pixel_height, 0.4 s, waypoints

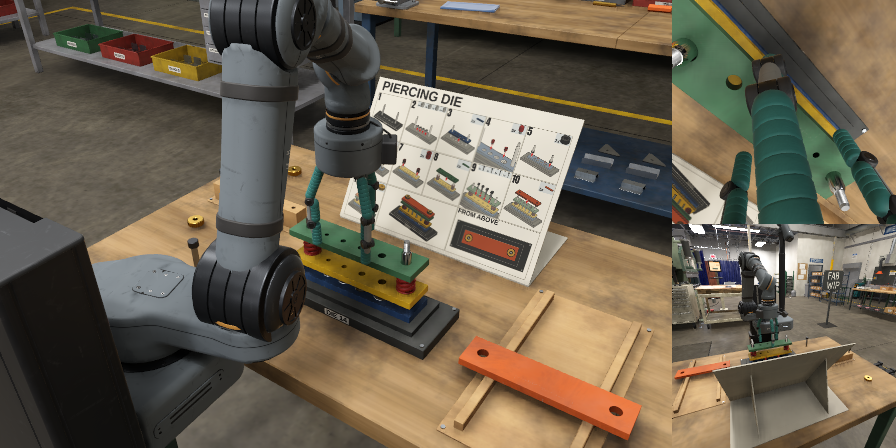R 6 551 834, 0 100 1, -60 1 -80, 94. Base. Camera 686, -2 53 85, 100 3 0

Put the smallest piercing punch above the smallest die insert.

R330195191500502500459
